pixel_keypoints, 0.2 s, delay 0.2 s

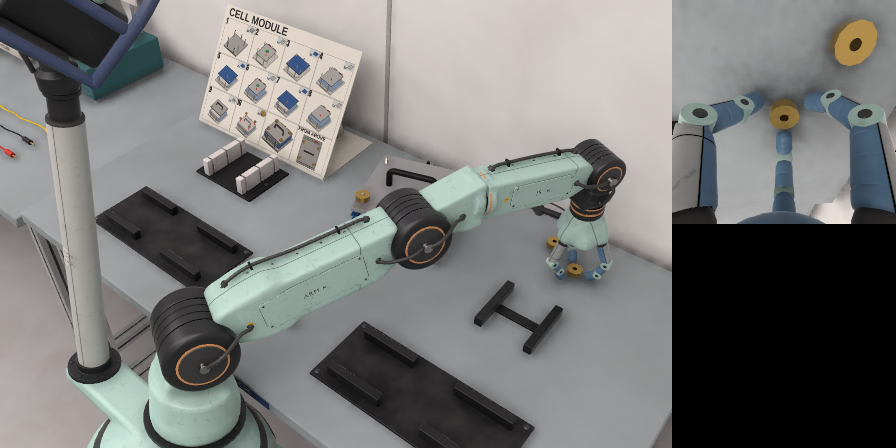R 464 85 1357, 9 73 68, 92 -33 23, 44, tips 0 -30 147, 26 16 147, -26 15 146. Base. Camera 991, -2 -75 -66

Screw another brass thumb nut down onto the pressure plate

R745499501724572502747558500t500505500i496497500m504498500 B500500500
